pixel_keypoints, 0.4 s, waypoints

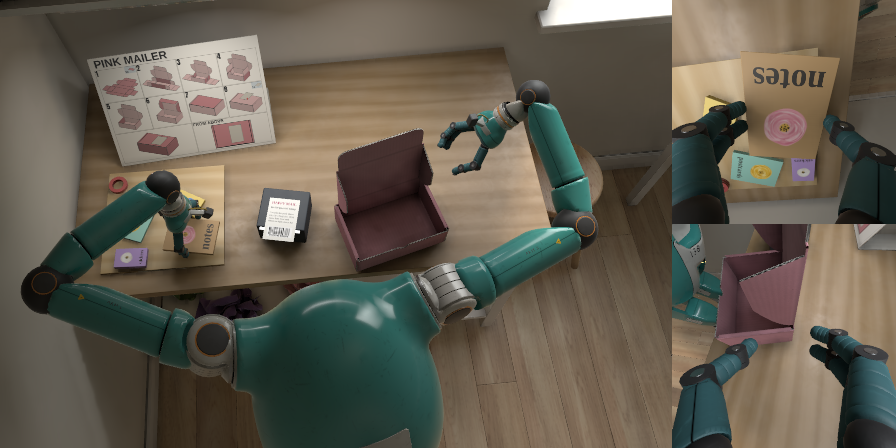R 276 -161 1530, -65 49 58, -28 -86 42, 58, tips 0 -38 145, 12 37 147, -12 37 147. L -356 22 1554, 3 42 91, -10 91 -41, 85, tips 0 53 145, 12 -49 147, -12 -49 147. Base. Camera 2286, -3 -44 -90

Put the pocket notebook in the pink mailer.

R653355500t500500500i500500500m500501501 L406492477403547482425503474t500491500i500507500m500506500 B500500500
